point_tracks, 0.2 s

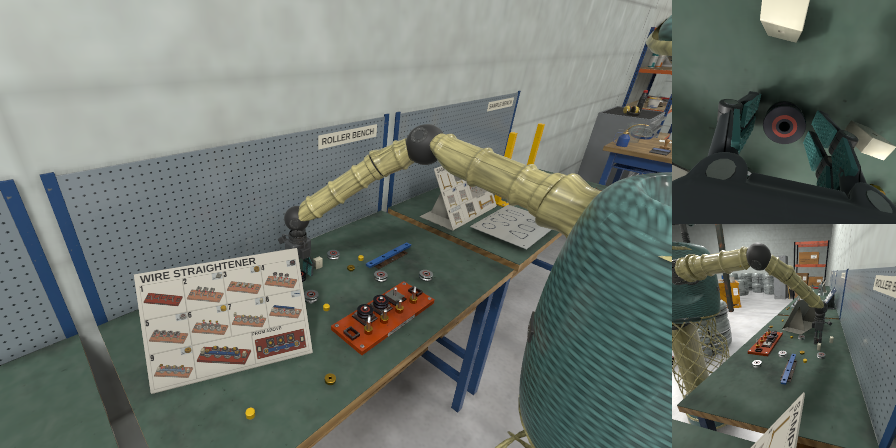R -136 185 1340, -2 88 47, 75 -30 59, 69. Base. Camera 808, 2 -89 -46
0: (297.1, 245.3, 1.284)
1: (288.3, 277.8, 1.313)
2: (307.7, 268.6, 1.366)
base: (0.000, 0.000, 0.000)

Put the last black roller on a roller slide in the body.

0: (297.3, 245.5, 1.284)
1: (291.8, 276.4, 1.322)
2: (304.8, 270.2, 1.358)
